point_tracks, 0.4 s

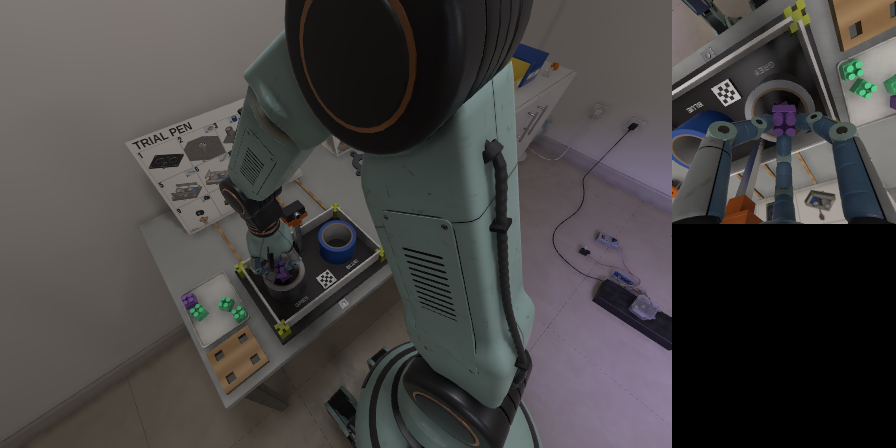R -135 93 652, 1 60 80, -95 -24 19, 19, tips 0 -20 146, 18 11 147, -10 6 143. Base. Camera 711, 0 -60 -80
0: (267.0, 233.6, 0.556)
1: (285.2, 265.1, 0.648)
2: (269.7, 260.7, 0.656)
3: (0.000, -0.020, 0.146)
4: (0.018, 0.011, 0.147)
5: (-0.010, 0.006, 0.143)
base: (0.000, 0.000, 0.000)

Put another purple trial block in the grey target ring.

0: (272.8, 243.1, 0.585)
1: (287.1, 271.1, 0.679)
2: (277.9, 268.6, 0.683)
3: (0.000, -0.013, 0.144)
4: (0.012, 0.001, 0.143)
